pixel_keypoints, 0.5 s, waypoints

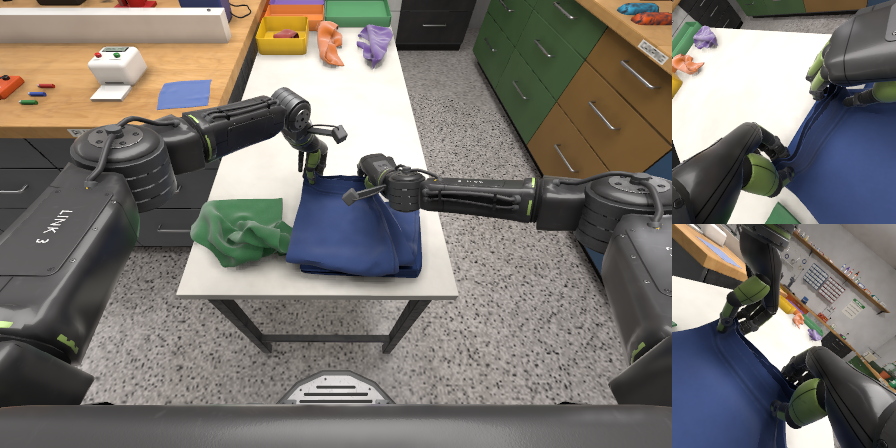R 76 -105 738, -9 26 96, -23 -94 24, 25, tips 15 27 125, 21 66 125, 4 66 125, -13 67 122, -27 68 109. L -59 -117 739, -12 78 62, -39 54 -75, 1, tips 16 -40 123, 22 -57 125, 4 -56 125, -12 -51 122, -27 -54 109. Base. Head 0 55. Camera 627, 0 -57 -82

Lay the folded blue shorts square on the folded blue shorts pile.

R538405501529447502526428499t500504500i500498500m500497500r500497500l500497500 L480365500476433504477430496t500490496i499508497m500503499r500500500l500500500 B500500500
